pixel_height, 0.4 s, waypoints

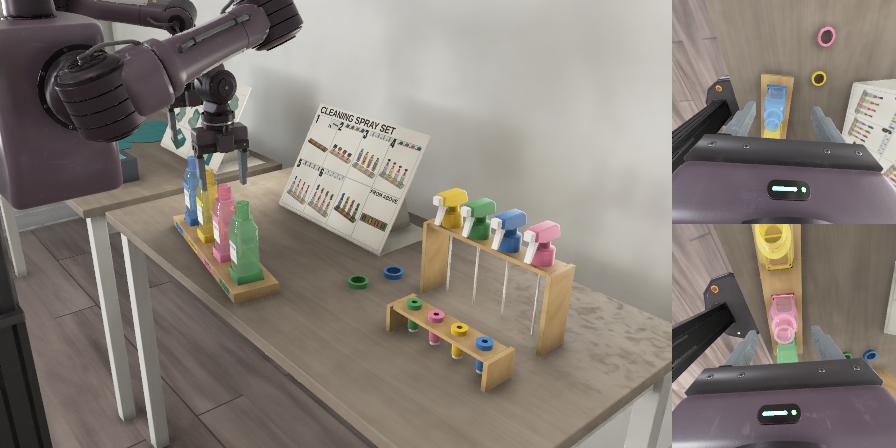R -244 477 1333, 0 100 0, 89 0 46, 78. L -360 442 1592, 0 100 0, 88 0 48, 80. Base. Camera 679, 0 40 92, 100 0 0

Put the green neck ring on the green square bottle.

R250167239500512501500 L191132236 B500500500
